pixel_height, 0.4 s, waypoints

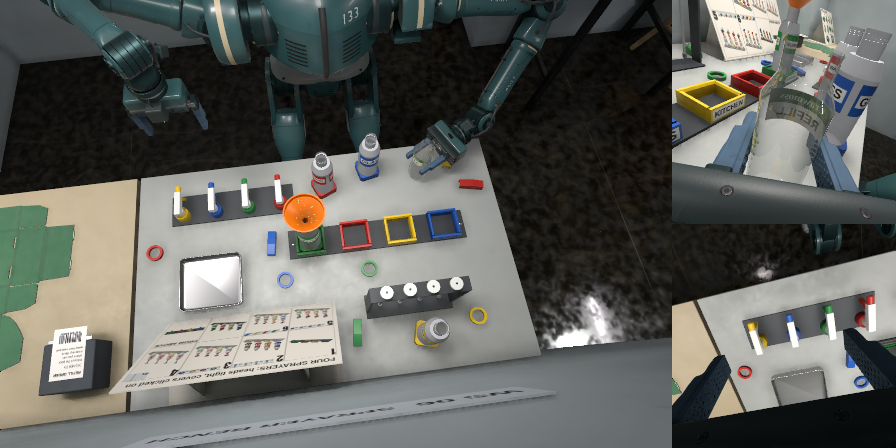R -361 735 498, 0 100 0, 99 0 13, 110. L 204 941 516, -83 14 -54, -55 0 83, 49. Base. Camera 1021, -1 94 34, 100 1 0

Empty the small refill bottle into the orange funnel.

L416162076500500500492 B500500500
